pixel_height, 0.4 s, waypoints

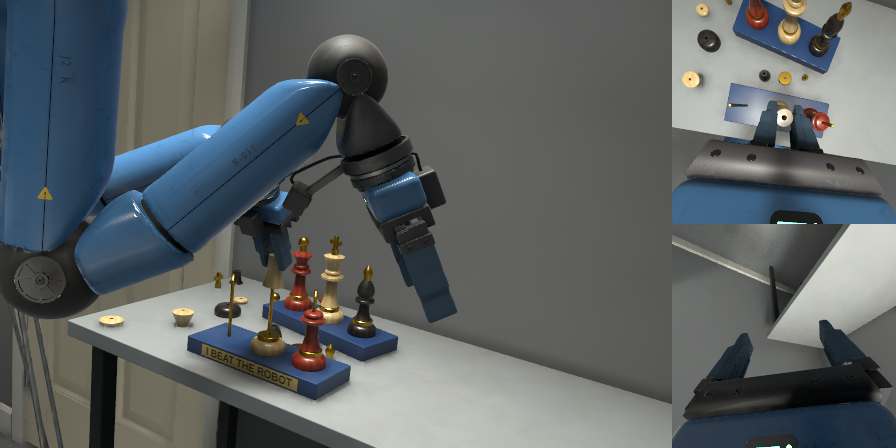R 110 186 660, 45 89 7, -10 -3 99, 94. L -70 279 1077, 24 88 40, 86 0 -51, 22. Base. Camera 467, 2 19 98, 99 -10 0

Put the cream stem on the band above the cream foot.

R425287281 L272294126500500500478 B500500500
